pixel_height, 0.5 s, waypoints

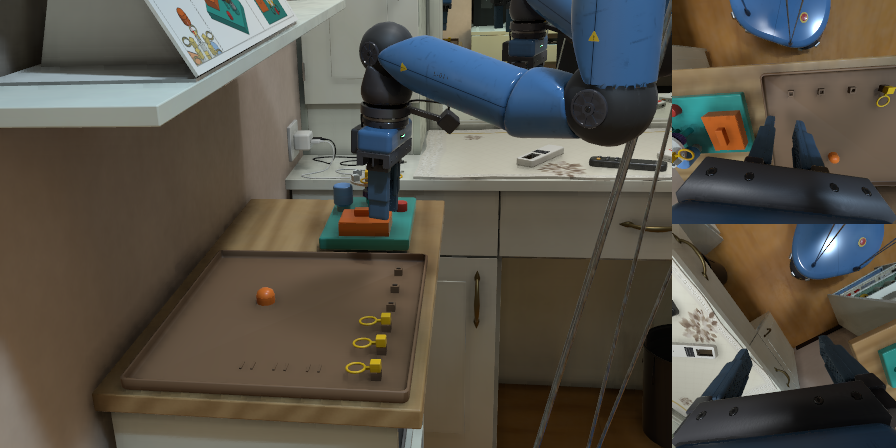R 352 324 1520, 0 100 0, -48 0 -88, 94. L 52 375 1089, -5 100 3, -40 1 -92, 27. Base. Camera 481, -2 34 94, 100 5 0

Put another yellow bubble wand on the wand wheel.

R525101157 L380285058501474509500 B500500500
